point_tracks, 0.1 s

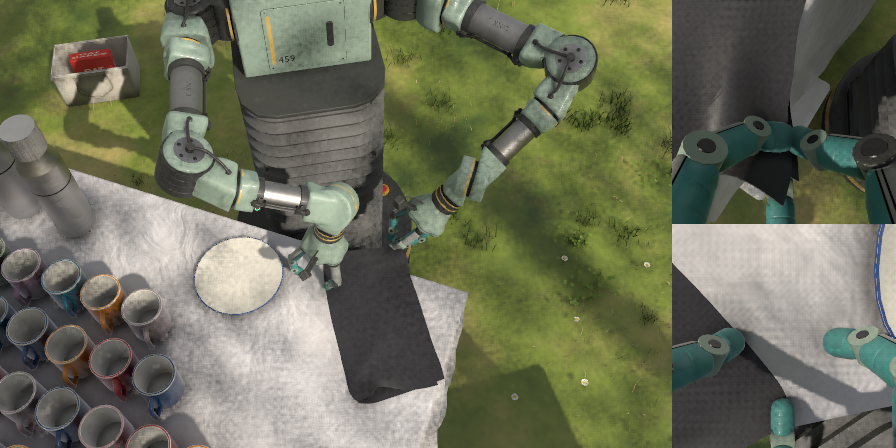R -38 99 1453, -15 56 82, -55 -73 40, 59, tips 0 -38 147, 33 19 147, -33 18 146. L 127 39 1478, -59 54 60, -55 -81 19, 1, tips 0 9 143, 8 4 141, -5 -6 144. Camera 1278, -5 -56 -83
0: (325.0, 239.2, 1.355)
1: (327.2, 283.9, 1.437)
2: (307.2, 255.5, 1.469)
3: (0.000, -0.038, 0.147)
4: (0.033, 0.019, 0.147)
5: (-0.033, 0.018, 0.146)
10: (431.2, 210.6, 1.406)
11: (390.9, 237.3, 1.480)
12: (396.4, 245.2, 1.476)
13: (0.000, 0.009, 0.143)
14: (0.008, 0.004, 0.141)
15: (-0.005, -0.006, 0.144)

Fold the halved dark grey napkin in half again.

0: (328.4, 231.4, 1.367)
1: (328.4, 276.5, 1.449)
2: (311.5, 245.8, 1.484)
3: (0.000, -0.037, 0.147)
5: (-0.035, 0.022, 0.147)
10: (438.2, 213.1, 1.403)
11: (394.9, 232.3, 1.483)
12: (404.0, 248.6, 1.474)
13: (0.000, -0.011, 0.130)
14: (-0.018, 0.011, 0.121)
15: (0.020, 0.012, 0.120)
